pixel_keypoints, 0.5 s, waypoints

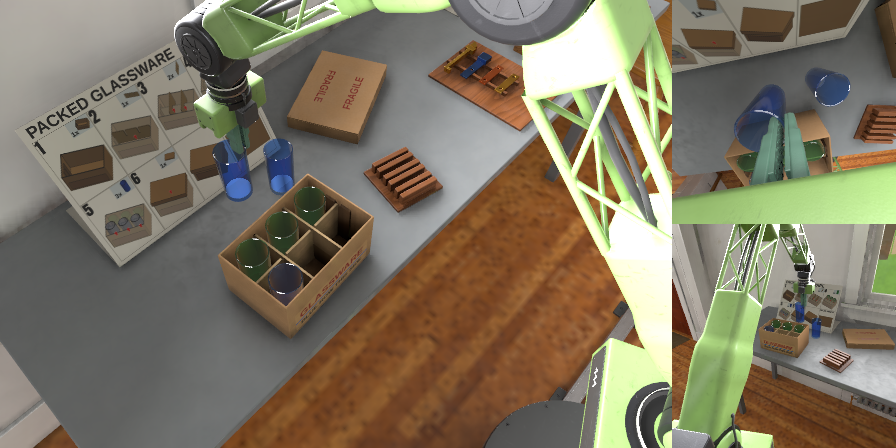R -168 -132 962, 0 56 83, 63 -64 44, 5. Base. Camera 907, 1 -56 -83

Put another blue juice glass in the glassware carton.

R404294439409380446417370445 B500500500
